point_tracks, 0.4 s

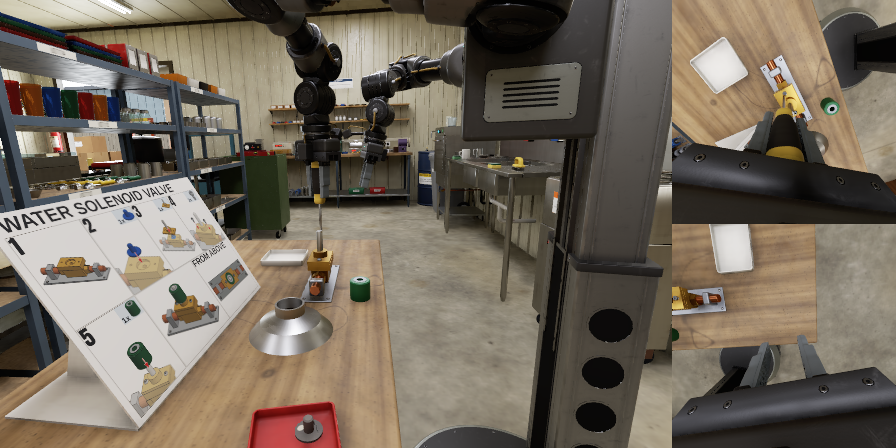R 86 -125 1085, -21 95 21, -6 -23 97, 38. L -41 -76 839, 3 97 22, 69 14 -71, 31. Camera 336, -3 -97 -23
0: (372.3, 142.9, 1.060)
1: (364.5, 183.3, 1.057)
2: (361.9, 181.1, 1.113)
10: (315.6, 138.9, 0.812)
11: (324.9, 191.9, 0.821)
12: (310.9, 190.3, 0.857)

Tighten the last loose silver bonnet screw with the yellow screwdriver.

0: (372.3, 143.0, 1.060)
1: (364.4, 183.4, 1.057)
2: (361.8, 181.2, 1.113)
10: (315.8, 139.9, 0.813)
11: (320.7, 192.3, 0.832)
12: (315.1, 191.7, 0.847)
